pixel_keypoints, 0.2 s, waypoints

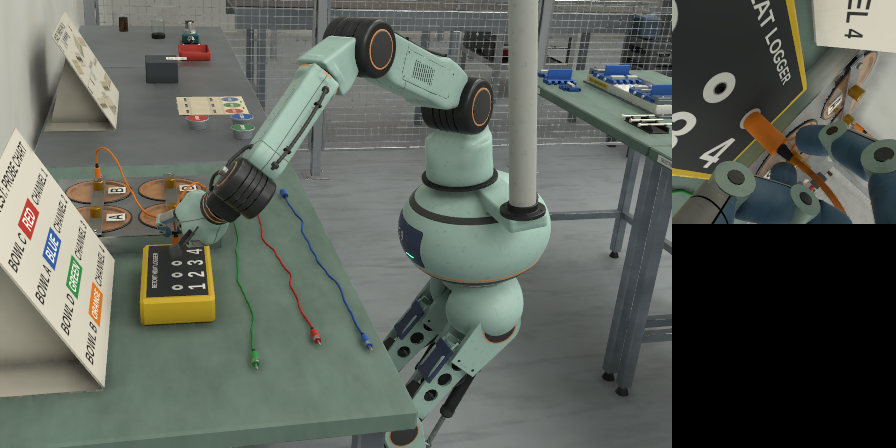R -284 18 1461, -57 29 77, -36 -93 8, 26, tips 0 28 102, 15 9 146, -15 8 146. Base. Camera 689, 5 -92 -39

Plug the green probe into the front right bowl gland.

R377443477355507474345473479t500500500i500500500m500500500 B500500500
